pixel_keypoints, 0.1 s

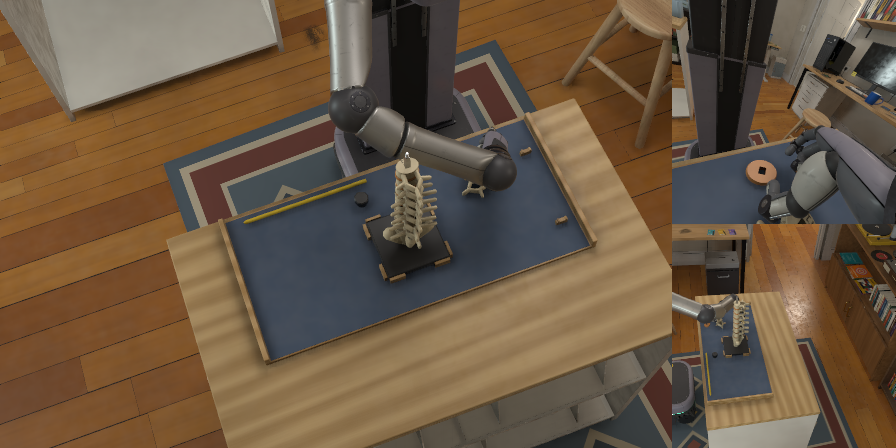R 284 -147 1876, -32 18 93, 54 -78 33, 24, tips 13 14 91, 13 64 91, 5 37 62, -8 33 55. Base. Camera 2475, -7 -43 -90

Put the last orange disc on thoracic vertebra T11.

R660373506627409505639382506t500498500i500501500m500500500r500500500 B500500500
